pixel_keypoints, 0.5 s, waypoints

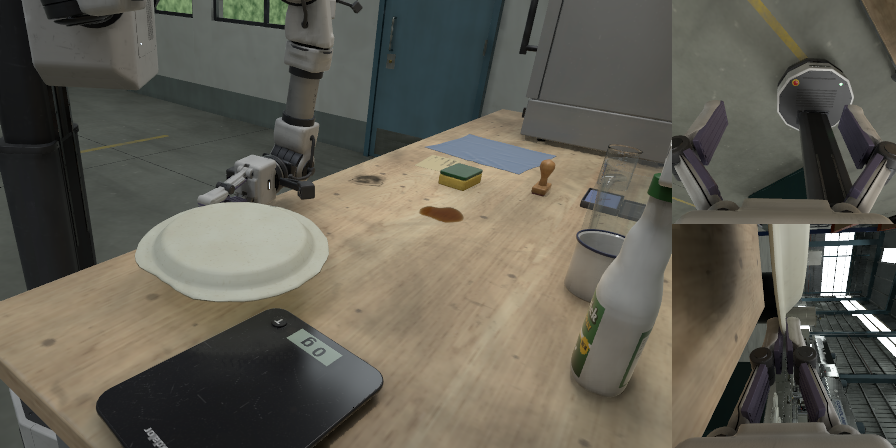R -183 -29 690, -46 38 -80, 6 -89 -46, 2. L -41 -494 1343, -8 91 42, 17 42 -89, 96. Camera 346, 8 -91 -42

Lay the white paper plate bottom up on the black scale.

R437484331381551311379534311 L488171500488243500482237500
